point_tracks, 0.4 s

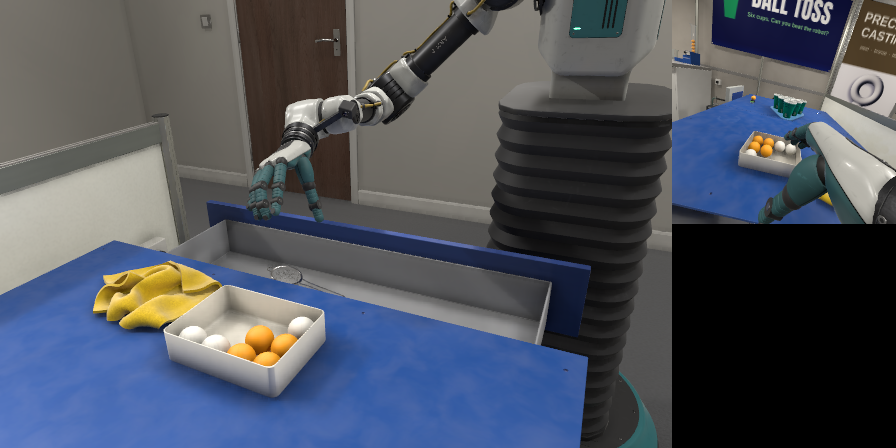R -63 -18 794, 20 96 -21, -57 -7 -82, 96, tips 15 -12 123, 21 106 124, 4 106 125, -13 107 122, -28 104 102. Camera 578, -4 -92 -40
0: (282.7, 142.6, 0.820)
1: (317.3, 214.4, 0.842)
2: (271.3, 208.3, 0.747)
3: (0.015, -0.012, 0.123)
4: (0.021, 0.106, 0.124)
5: (0.004, 0.106, 0.125)
6: (-0.013, 0.107, 0.122)
7: (-0.028, 0.104, 0.102)

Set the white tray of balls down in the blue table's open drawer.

0: (286.8, 149.1, 0.819)
1: (321.6, 220.8, 0.840)
2: (276.5, 214.9, 0.745)
